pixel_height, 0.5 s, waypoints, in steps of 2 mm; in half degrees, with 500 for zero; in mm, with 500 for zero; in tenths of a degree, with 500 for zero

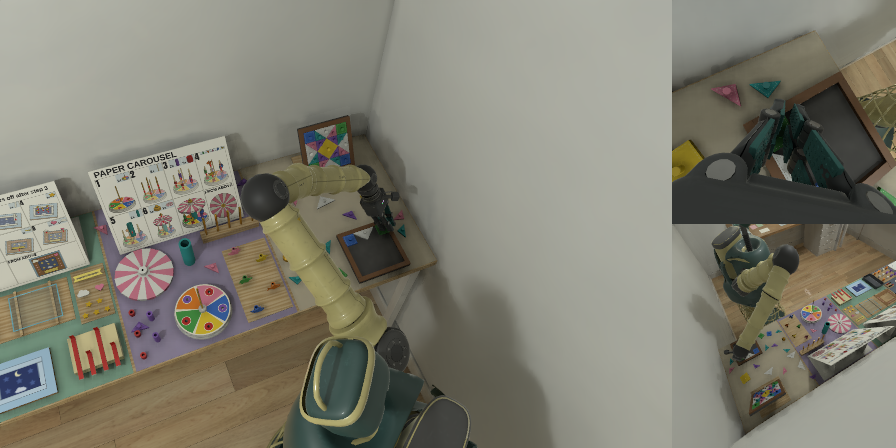R 327 1588 966, 47 86 -19, -36 0 -93, 10. Base. Camera 2452, 8 85 51, 100 -10 0

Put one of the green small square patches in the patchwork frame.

R385224430500500500490 B500500500
